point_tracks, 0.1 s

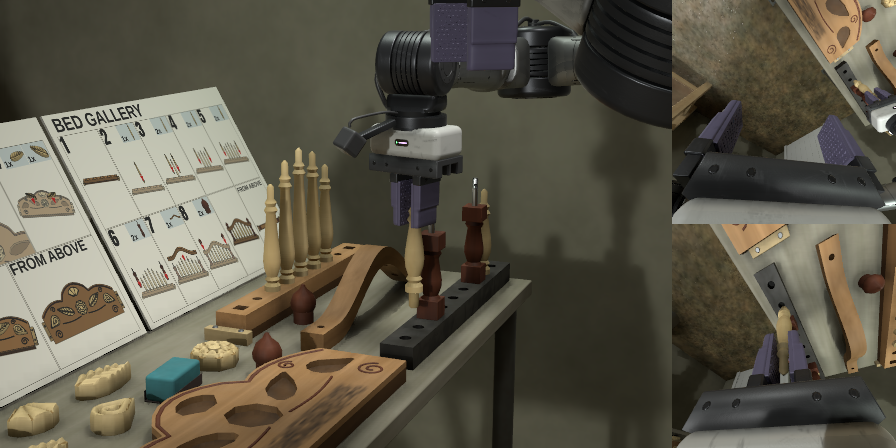R 91 -11 1208, 1 98 22, -77 -14 62, 14. L 116 -148 898, 1 98 22, -19 -22 96, 94. Base. Camera 419, -1 -98 -22
0: (415.1, 109.5, 1.181)
1: (426.0, 215.2, 1.197)
2: (402.1, 211.4, 1.218)
10: (472.5, -94.8, 0.872)
11: (449.9, 47.2, 0.953)
12: (491.8, 54.8, 0.844)
base: (0.000, 0.000, 0.000)

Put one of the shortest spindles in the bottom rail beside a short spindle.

0: (400.8, 93.9, 1.184)
1: (407.2, 198.8, 1.205)
2: (393.3, 196.8, 1.217)
10: (472.3, -94.7, 0.872)
11: (449.8, 47.3, 0.953)
12: (491.6, 55.0, 0.844)
